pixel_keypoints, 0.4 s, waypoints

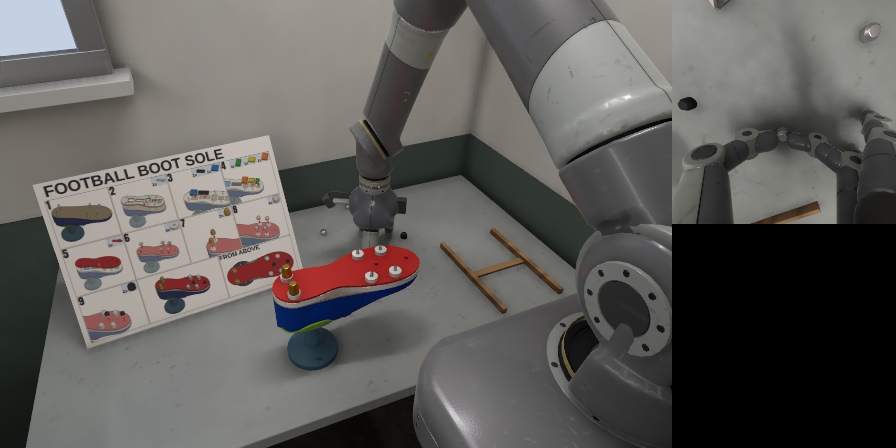R 77 68 986, 2 80 59, 16 -59 79, 9, tips 0 -19 158, 30 105 172, 0 13 161, -30 105 172. Base. Camera 656, -2 -81 -59

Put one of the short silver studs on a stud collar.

R535450442535528449533519443t500505497i500494503m500492496r500493503 B500500500
